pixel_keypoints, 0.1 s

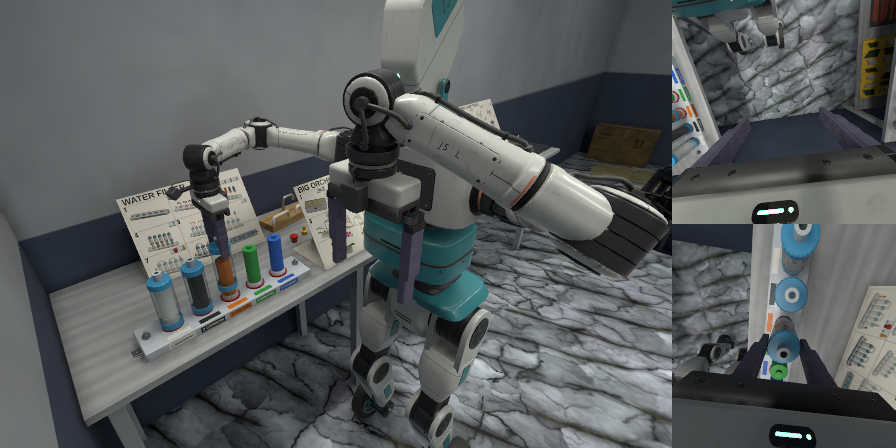R -321 67 973, 2 87 48, -67 -35 66, 56. L 52 75 549, 2 88 48, 67 34 -66, 128. Base. Camera 1516, -2 -88 -48

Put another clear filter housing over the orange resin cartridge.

R376483506390547509379533502 L534466500
